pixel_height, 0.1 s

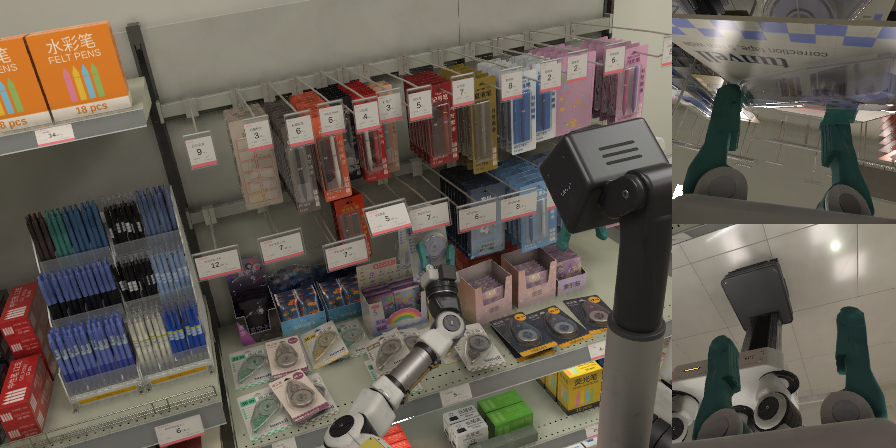R 403 607 1025, 0 100 0, 96 0 27, 72. L 136 683 1177, 3 -51 86, -91 -36 -18, 58. Camera 963, -6 45 89, 99 13 0

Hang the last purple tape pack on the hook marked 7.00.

R581237355500500500500 L434249276500500501482
